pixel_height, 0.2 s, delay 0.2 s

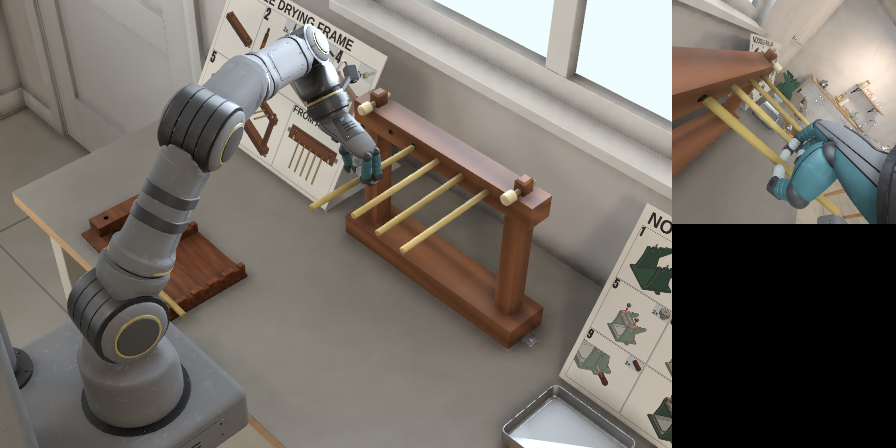R 23 1027 1238, 7 99 -7, 60 -10 -80, 2, tips 15 27 90, 16 45 92, 6 37 54. Base. Camera 1280, -1 67 75, 100 2 0

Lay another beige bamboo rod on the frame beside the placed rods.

R362182252500500500498t501505498i500496498m500500500 B500500500
